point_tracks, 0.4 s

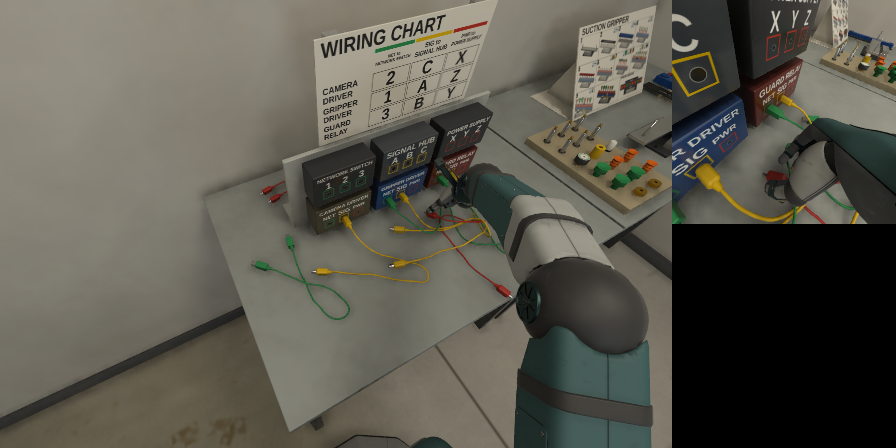R 271 -46 850, -46 40 79, 75 -30 59, 16, tips 15 25 124, 15 68 126, 6 44 74. Base. Head 63 53. Camera 692, 0 -61 -80
0: (470.5, 184.0, 0.756)
1: (431.1, 207.9, 0.840)
2: (438.5, 204.4, 0.861)
3: (0.015, 0.025, 0.124)
4: (0.015, 0.068, 0.126)
5: (0.006, 0.044, 0.074)
base: (0.000, 0.000, 0.000)
head: (1.099, 0.921)

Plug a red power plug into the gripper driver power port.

0: (470.7, 184.4, 0.759)
1: (430.7, 208.1, 0.841)
2: (438.3, 205.5, 0.863)
3: (0.015, 0.026, 0.124)
5: (0.006, 0.044, 0.075)
